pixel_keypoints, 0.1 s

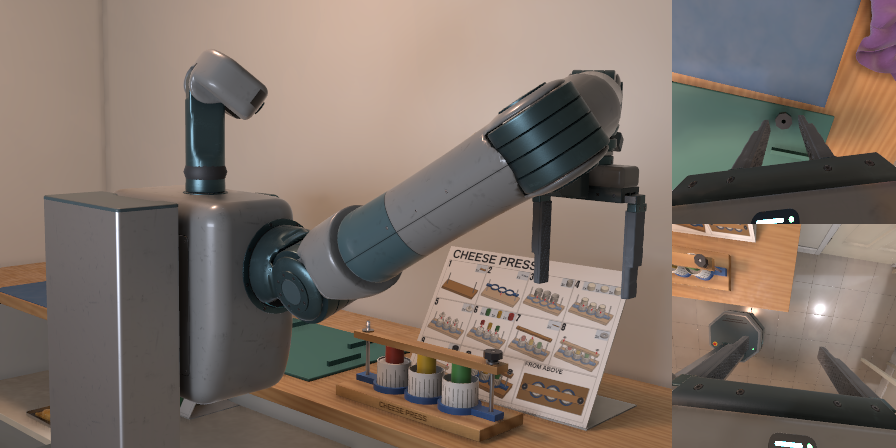R 348 81 1338, -1 99 14, 70 11 -71, 128. L -183 215 2398, -2 99 14, 40 -12 91, 52. Base. Camera 592, 1 -99 -14

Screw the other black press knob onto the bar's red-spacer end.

R749458500 L427566501434631501420640501 B500500500
